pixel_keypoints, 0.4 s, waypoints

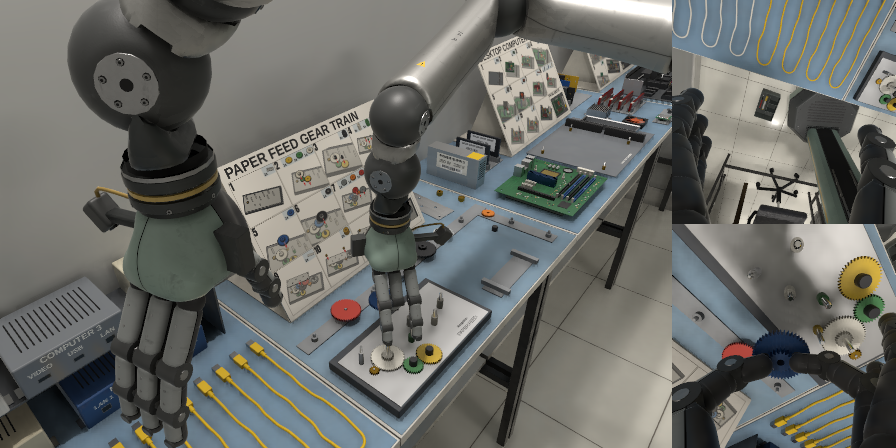R 81 121 790, 2 83 56, 22 54 -81, 13, tips 0 -18 129, 23 83 143, 0 12 131, -23 82 143. L -99 103 409, 5 83 55, 49 -50 71, 126, tips 0 76 145, 23 -74 147, 0 -74 147, -23 -74 147. Base. Camera 1426, -5 -83 -55

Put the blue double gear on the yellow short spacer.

R555538470548622465555634479t500504498i500500500m500494498r500500500 L351505500 B500500500
